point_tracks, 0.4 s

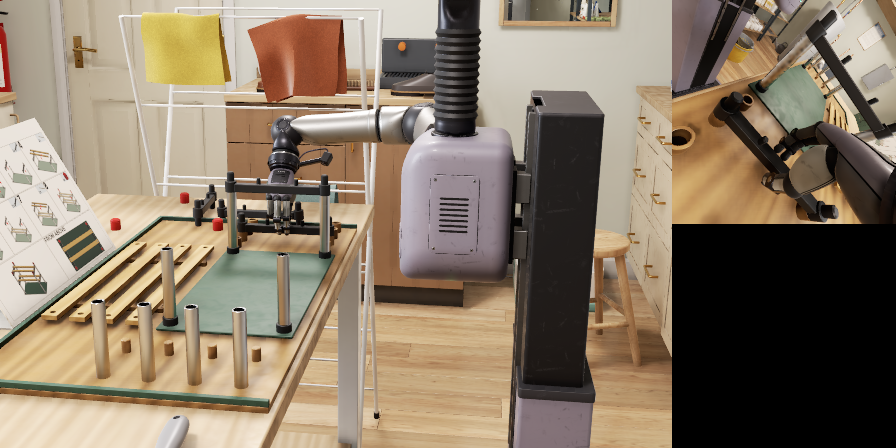R -103 5 1861, 0 96 28, -15 27 -95, 27, tips 12 19 105, 20 59 105, 5 59 105, -8 34 55. Base. Camera 556, 0 -96 -27
0: (283.3, 167.5, 1.828)
1: (286.5, 222.4, 1.883)
2: (281.7, 228.8, 1.838)
3: (0.012, 0.019, 0.105)
4: (0.020, 0.059, 0.105)
5: (0.005, 0.059, 0.105)
6: (-0.008, 0.034, 0.055)
base: (0.000, 0.000, 0.000)

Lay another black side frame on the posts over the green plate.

0: (283.4, 167.6, 1.828)
1: (285.9, 223.4, 1.876)
2: (282.5, 227.9, 1.845)
3: (0.012, 0.027, 0.105)
4: (0.020, 0.052, 0.105)
5: (0.005, 0.054, 0.105)
